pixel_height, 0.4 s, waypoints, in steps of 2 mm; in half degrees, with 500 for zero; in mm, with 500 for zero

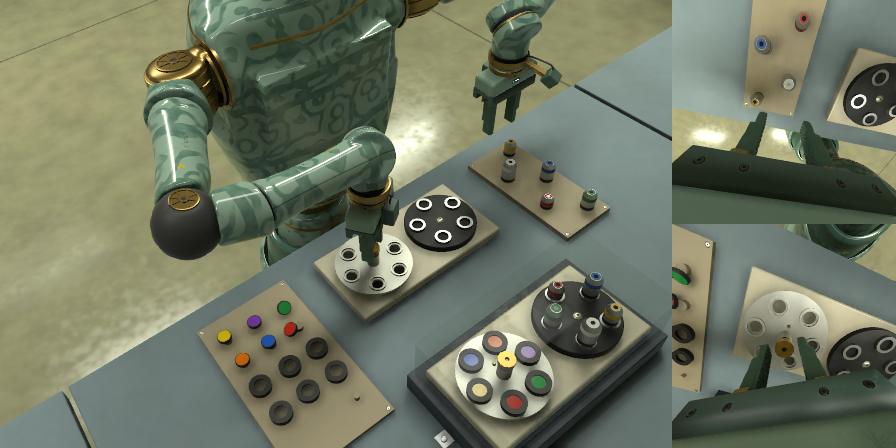R -7 833 697, 0 100 -1, 35 1 94, 38. L 248 779 944, 0 100 1, -81 0 -59, 47. Camera 1764, -6 74 67, 100 8 0

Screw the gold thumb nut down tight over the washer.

R371245466500449500500 L498120493
